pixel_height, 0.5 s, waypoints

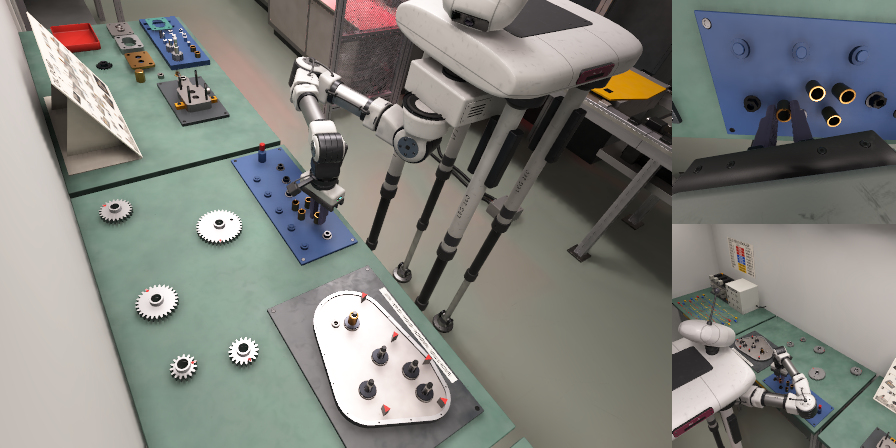R 56 800 785, 0 100 0, -75 0 67, 19. Base. Camera 832, 9 72 69, 99 -13 0

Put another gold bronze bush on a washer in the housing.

R335229098500503500481 B500500500
